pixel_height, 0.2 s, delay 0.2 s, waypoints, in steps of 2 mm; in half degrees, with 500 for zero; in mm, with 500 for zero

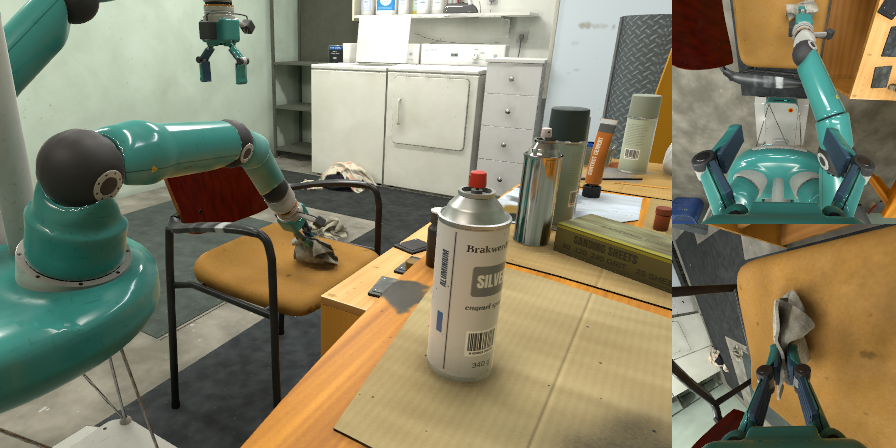R -72 524 1355, 34 78 52, -43 62 -66, 7. L -248 90 1186, 0 100 0, 84 0 -55, 96. Camera 1087, 0 33 94, 100 -1 0

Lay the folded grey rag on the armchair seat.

R304242279497500503497 L222082499
